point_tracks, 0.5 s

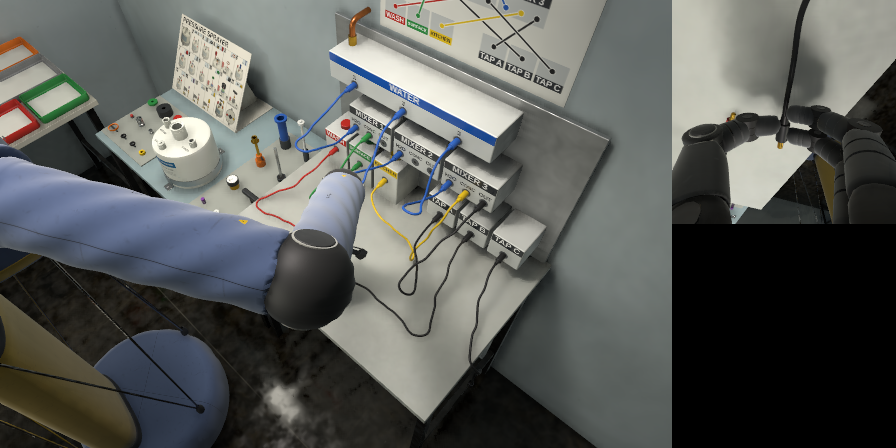R -16 132 1283, -5 57 82, -35 76 -55, 7, tips 0 -16 158, 15 12 160, -15 14 160. Base. Camera 1961, -6 -60 -80
0: (330.9, 249.3, 1.184)
1: (330.9, 269.0, 1.290)
2: (327.3, 277.2, 1.275)
3: (0.000, -0.016, 0.158)
4: (0.015, 0.012, 0.160)
5: (-0.015, 0.014, 0.160)
base: (0.000, 0.000, 0.000)

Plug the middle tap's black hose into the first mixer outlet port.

0: (319.4, 232.4, 1.190)
1: (320.9, 253.9, 1.294)
2: (316.8, 259.3, 1.285)
3: (0.000, -0.010, 0.155)
4: (0.015, 0.006, 0.157)
5: (-0.015, 0.008, 0.157)
